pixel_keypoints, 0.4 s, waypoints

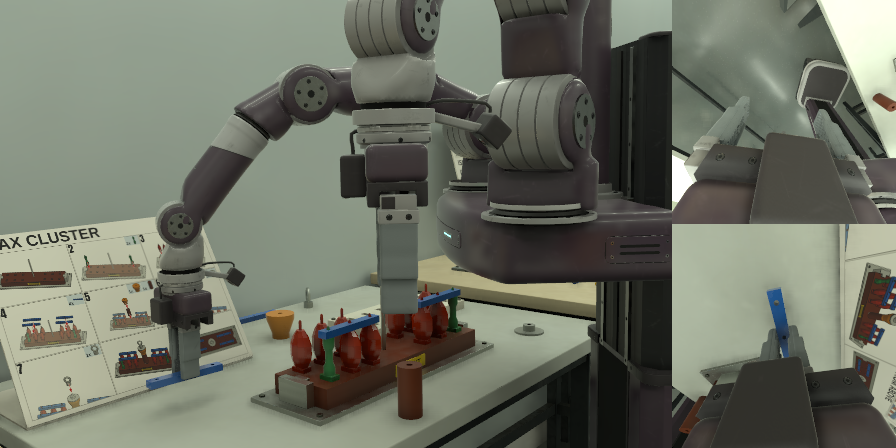R -230 220 1085, 2 99 12, -67 -7 74, 16. L 52 53 619, 3 99 13, 3 -13 99, 94. Base. Camera 1222, -3 -99 -12

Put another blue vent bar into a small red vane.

R382533506390650512383646501 L556383500555569500562612500 B500500500
